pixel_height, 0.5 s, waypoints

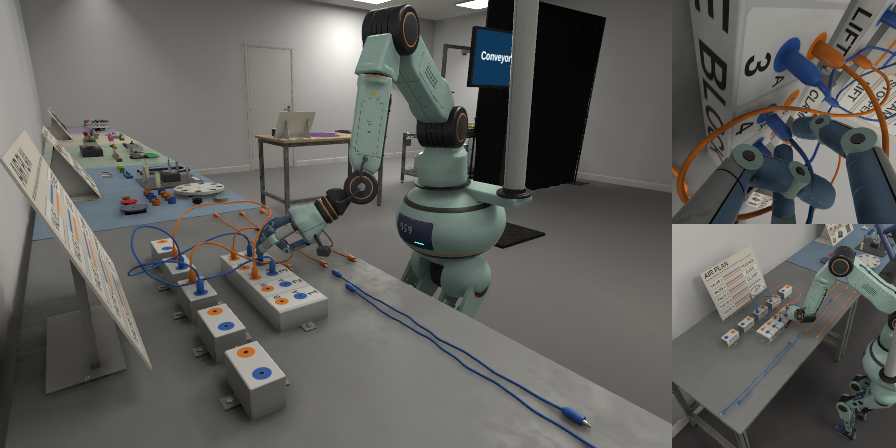R -155 320 827, -83 54 -13, -52 -84 -13, 26, tips 0 29 103, 15 8 146, -15 8 146. Base. Camera 390, 0 30 95, 100 -1 0

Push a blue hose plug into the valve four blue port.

R263250070500500500484t500500500i479489487m521488487
